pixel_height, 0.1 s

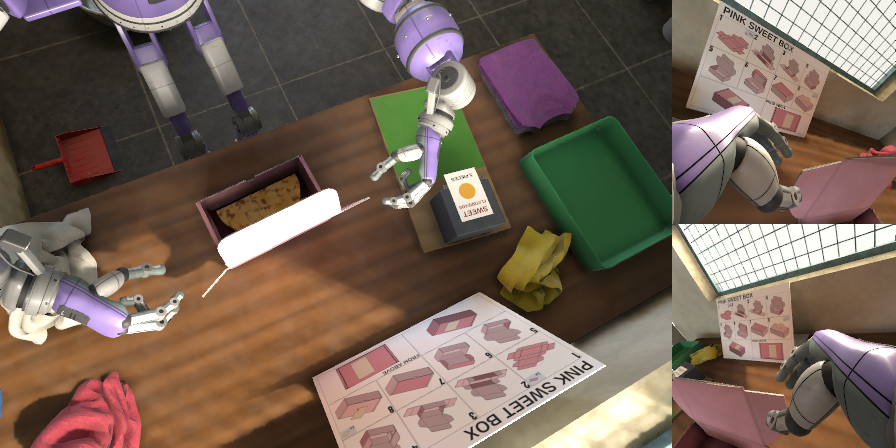R -216 611 66, 64 62 45, 55 4 -83, 36, tips 15 21 124, 23 73 125, 7 72 125, -10 40 66. L 147 659 261, -81 47 -36, -46 -11 88, 37, tips 15 -21 124, 24 -73 125, 6 -73 126, -10 -40 67. Base. Camera 843, 8 96 27, 100 -8 0

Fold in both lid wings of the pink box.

R177296196514503491500t500500500m500500500r500500500 L382189182502501501501t500500500i499501500m500500500r500500500 B500500500
